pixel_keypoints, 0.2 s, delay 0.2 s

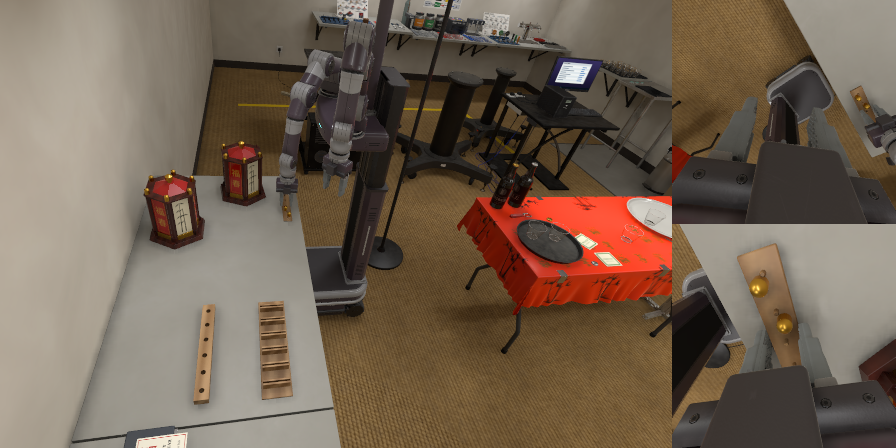R -230 -98 1750, -12 77 63, -99 -4 -14, 32. L -8 -128 1361, -13 76 63, -81 -45 37, 56. Base. Camera 1105, 13 -76 -63

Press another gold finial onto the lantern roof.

R451439506455472506444471506 L501402500 B500500500
